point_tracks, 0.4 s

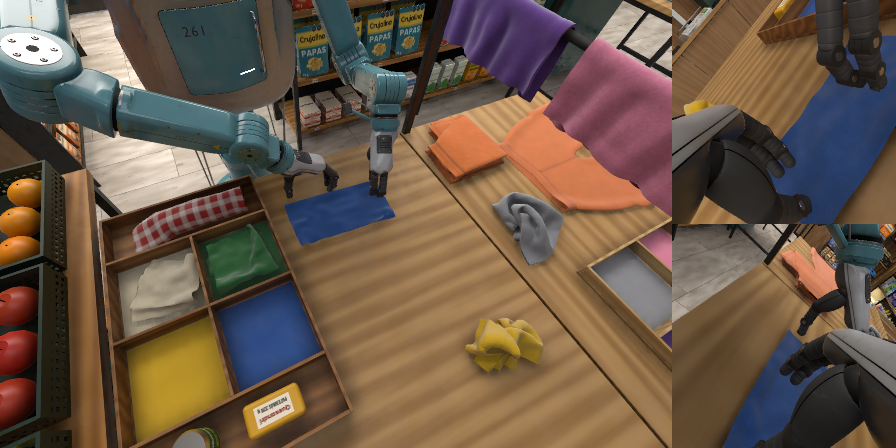R -64 -85 721, -4 53 85, 94 -27 21, 80, tips 15 -1 124, 21 94 126, 4 94 126. L 94 -101 762, -4 53 85, -5 -85 53, 30, tips 15 -24 124, 21 -70 125, 4 -69 125. Base. Camera 1379, 4 -53 -85
0: (305.9, 150.6, 0.619)
1: (287.8, 192.7, 0.710)
2: (328.0, 182.3, 0.731)
3: (0.015, -0.001, 0.124)
4: (0.021, 0.094, 0.126)
5: (0.004, 0.094, 0.126)
10: (380.2, 147.8, 0.661)
11: (371.1, 175.5, 0.776)
12: (373.5, 191.0, 0.749)
13: (0.015, -0.024, 0.124)
14: (0.021, -0.070, 0.125)
15: (0.004, -0.069, 0.125)
base: (0.000, 0.000, 0.000)

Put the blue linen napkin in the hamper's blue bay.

0: (306.4, 151.3, 0.625)
1: (288.6, 193.6, 0.715)
2: (327.8, 182.1, 0.738)
3: (0.015, 0.000, 0.124)
5: (0.004, 0.095, 0.126)
10: (379.7, 148.7, 0.664)
11: (370.8, 176.1, 0.779)
12: (373.0, 191.7, 0.752)
14: (0.020, -0.070, 0.125)
